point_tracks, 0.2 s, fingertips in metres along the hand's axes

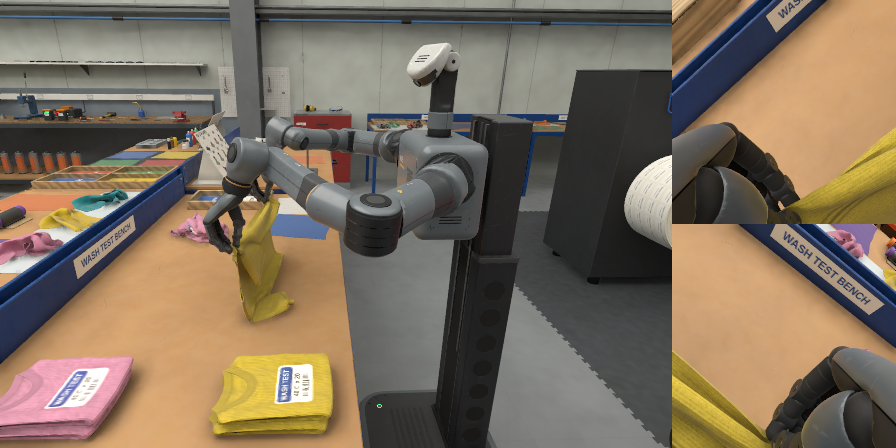R -226 -83 1339, 26 91 33, -97 23 12, 0, tips 16 48 120, 24 54 124, 6 58 125, -13 51 121. L -244 47 984, 26 91 33, 97 -23 -12, 0, tips 19 -44 121, 25 -59 125, 6 -56 124, -13 -51 121. Base. Camera 606, 1 -94 -35
0: (253.5, 161.9, 1.299)
1: (268.3, 196.6, 1.338)
2: (262.4, 198.1, 1.340)
3 thumb: (0.016, 0.048, 0.120)
4 index: (0.024, 0.054, 0.124)
5 middle: (0.006, 0.058, 0.125)
6 ring: (-0.013, 0.051, 0.121)
10: (215.1, 195.9, 0.944)
11: (236.8, 241.8, 0.982)
12: (228.9, 243.7, 0.985)
13 thumb: (0.019, -0.044, 0.121)
14 index: (0.025, -0.059, 0.125)
15 middle: (0.006, -0.056, 0.124)
16 ring: (-0.013, -0.051, 0.121)
base: (0.000, 0.000, 0.000)

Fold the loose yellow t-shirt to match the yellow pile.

0: (247.6, 167.8, 1.309)
1: (261.9, 202.4, 1.347)
2: (256.1, 203.7, 1.349)
3 thumb: (0.020, 0.068, 0.109)
4 index: (0.023, 0.040, 0.117)
5 middle: (0.006, 0.047, 0.120)
6 ring: (-0.013, 0.052, 0.121)
10: (207.9, 203.9, 0.952)
11: (228.8, 249.3, 0.991)
12: (221.0, 251.0, 0.994)
13 thumb: (0.022, -0.069, 0.108)
14 index: (0.023, -0.039, 0.116)
15 middle: (0.006, -0.046, 0.120)
16 ring: (-0.013, -0.052, 0.121)
